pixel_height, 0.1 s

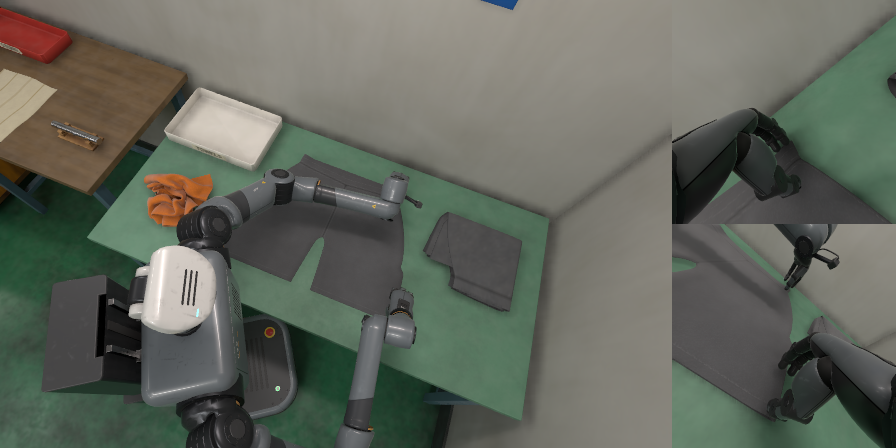R 259 1121 265, 1 100 2, 37 -3 93, 47, tips 17 15 123, 26 78 125, 6 78 125, -15 78 121. L 304 1124 675, 0 100 2, -37 2 -93, 47, tips 17 -15 123, 26 -78 125, 6 -78 125, -15 -79 121. Base. Camera 1162, 7 90 44, 100 -8 0

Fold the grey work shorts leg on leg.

R390307035501500501499t500500500i500500500m500500500r500500500 L395194032501500499499t500500500i500500500m500500500r500500500
